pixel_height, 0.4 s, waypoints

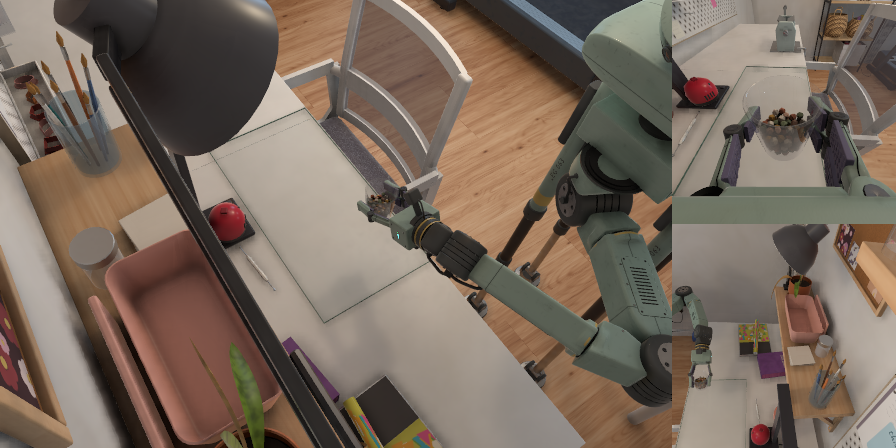R 119 926 666, -53 39 75, 82 0 58, 60. Camera 1086, 3 84 55, 100 -3 0

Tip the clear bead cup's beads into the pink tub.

R372184254500480501488
